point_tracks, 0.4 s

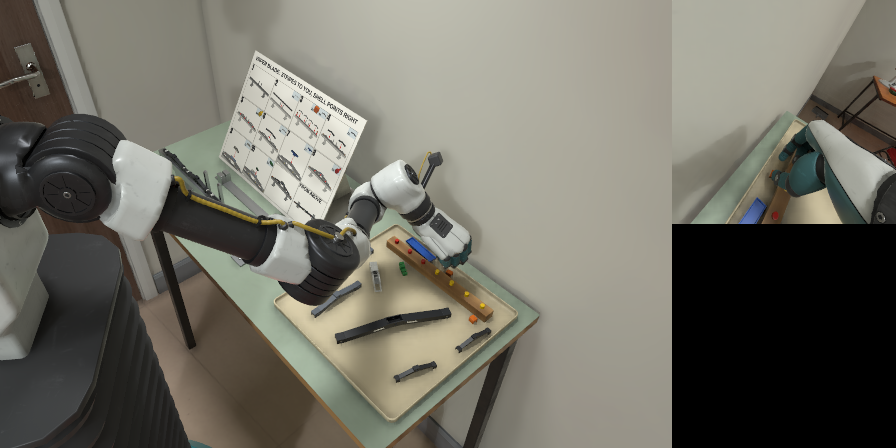R 241 63 1173, 20 53 82, 77 43 -47, 6, tips 15 32 125, 15 62 126, 6 43 74, -10 40 66, -21 39 59. Base. Camera 916, 0 -73 -68
0: (449.8, 222.6, 1.074)
1: (446.0, 250.7, 1.179)
2: (456.9, 256.5, 1.167)
3: (0.015, 0.032, 0.125)
4: (0.015, 0.062, 0.126)
5: (0.006, 0.043, 0.074)
6: (-0.010, 0.040, 0.066)
7: (-0.021, 0.039, 0.059)
base: (0.000, 0.000, 0.000)

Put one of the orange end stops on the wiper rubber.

0: (448.9, 226.1, 1.081)
1: (444.9, 253.2, 1.187)
2: (457.4, 259.8, 1.173)
3: (0.015, 0.029, 0.125)
4: (0.015, 0.064, 0.126)
5: (0.006, 0.044, 0.074)
